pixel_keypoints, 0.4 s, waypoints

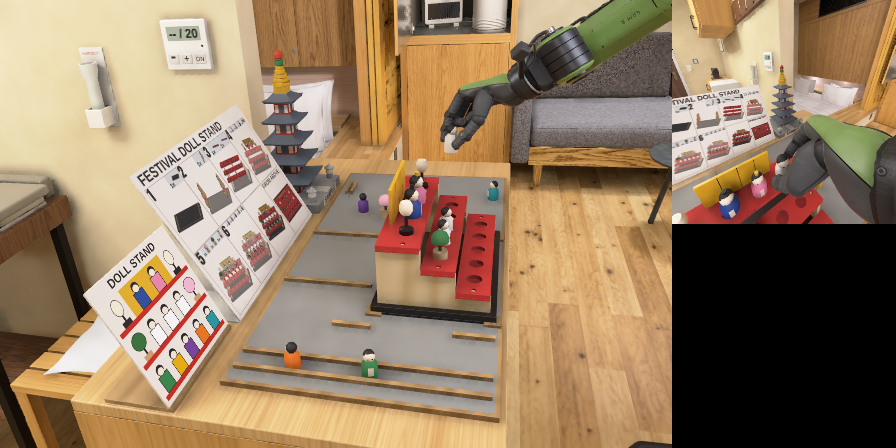R 203 -150 1035, -50 84 22, -42 -45 79, 9, tips 15 30 125, 15 65 126, 7 44 68, -10 41 61. Base. Camera 592, -7 -89 -45

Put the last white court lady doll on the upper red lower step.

R652287505618381508612375501t501505499i501495499m500500501r500499500 B500500500
